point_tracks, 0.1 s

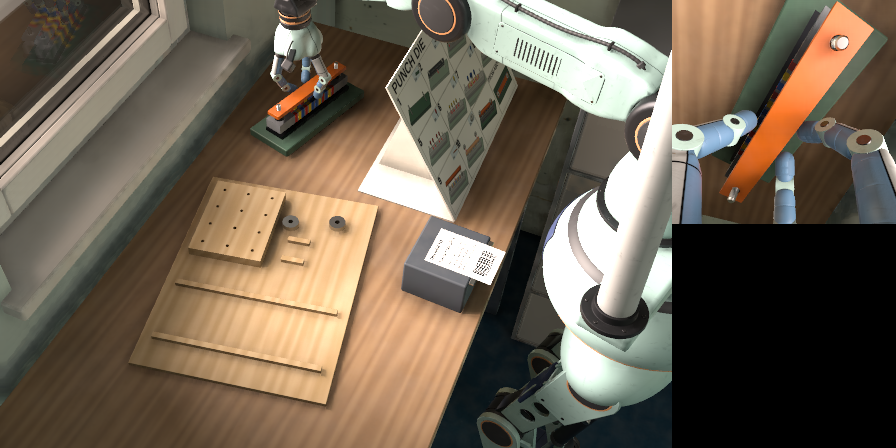R -64 -275 1662, 7 67 74, -77 -43 47, 36, tips 0 -36 147, 16 12 144, -19 12 144. Base. Camera 1149, 1 -66 -75
0: (296.5, 33.6, 1.573)
1: (313.5, 89.5, 1.648)
2: (292.0, 79.3, 1.675)
3: (0.000, -0.036, 0.147)
4: (0.016, 0.012, 0.144)
5: (-0.019, 0.012, 0.144)
base: (0.000, 0.000, 0.000)

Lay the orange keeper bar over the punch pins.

0: (296.5, 33.6, 1.573)
1: (316.9, 91.1, 1.644)
2: (288.7, 77.7, 1.679)
4: (0.030, 0.018, 0.146)
5: (-0.029, 0.017, 0.146)
